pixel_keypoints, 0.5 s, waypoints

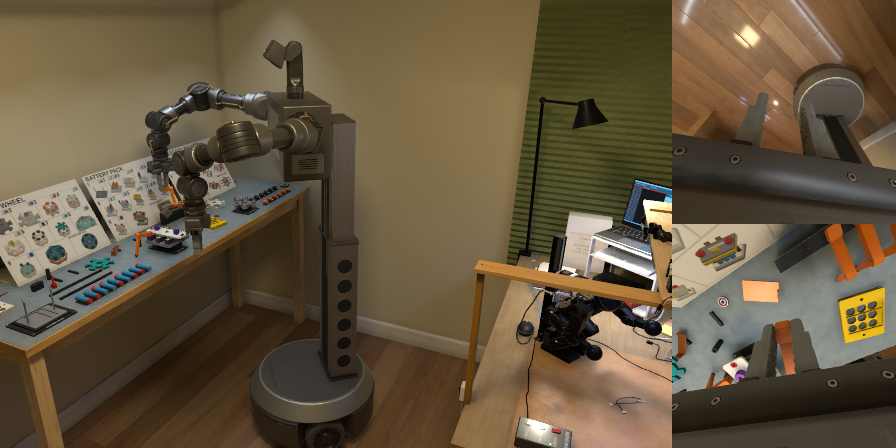R -748 -159 2360, -1 93 36, 67 -26 70, 17. L -437 80 1723, 0 93 36, -9 -36 93, 34. Base. Camera 900, 0 -93 -36

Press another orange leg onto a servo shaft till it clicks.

R320418438321460444326461434 L359483500364531500361541500 B500500500
